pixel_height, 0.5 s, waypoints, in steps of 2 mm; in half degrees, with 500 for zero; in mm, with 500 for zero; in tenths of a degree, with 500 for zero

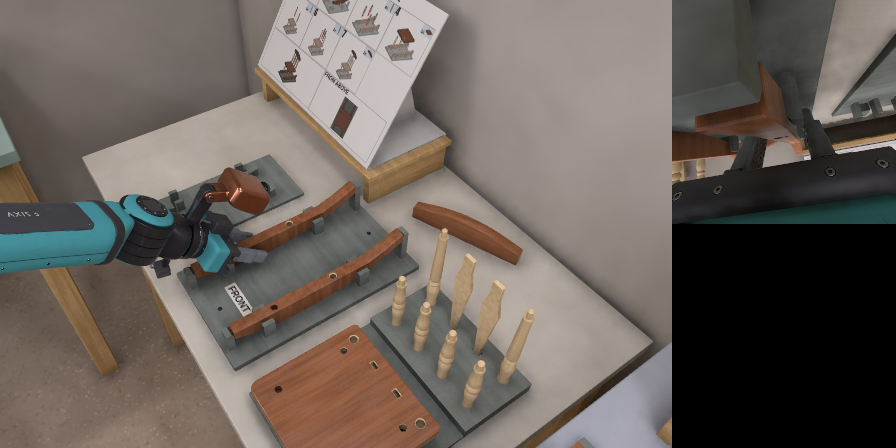R -146 779 669, 63 66 42, -55 0 83, 40. Base. Camera 1514, 0 73 68, 100 0 0

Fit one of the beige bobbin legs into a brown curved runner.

R246239380500500500500 B500500500
